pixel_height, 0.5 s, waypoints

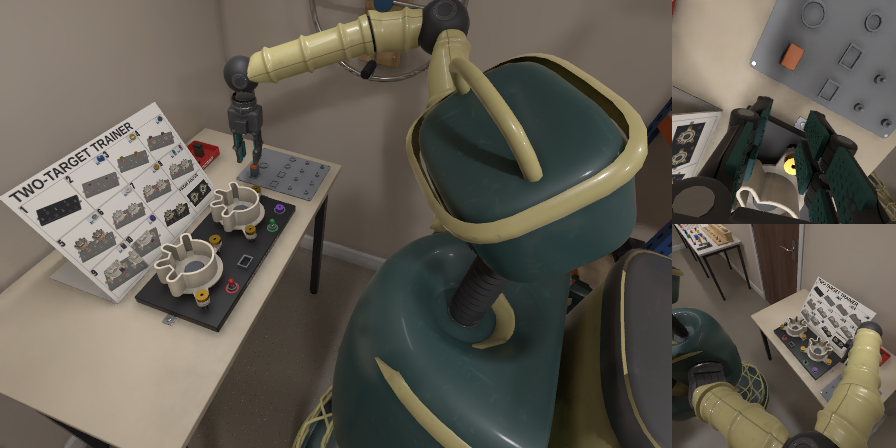R -197 606 872, 0 100 -1, 99 0 -12, 33. Base. Camera 737, 7 70 71, 100 -9 0

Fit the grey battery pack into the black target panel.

R252151100501522500500 B500500500
